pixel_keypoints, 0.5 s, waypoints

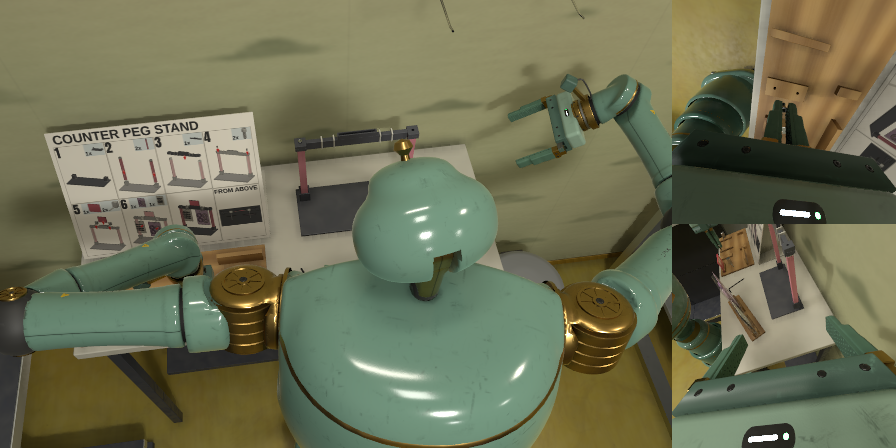R 378 -176 1268, -82 29 50, 0 -86 51, 110. L -280 153 1254, 0 51 86, -14 -85 50, 7. Base. Camera 1232, 0 -51 -86

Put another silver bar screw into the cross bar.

R739339501 L393457490401499489401512492 B500500500
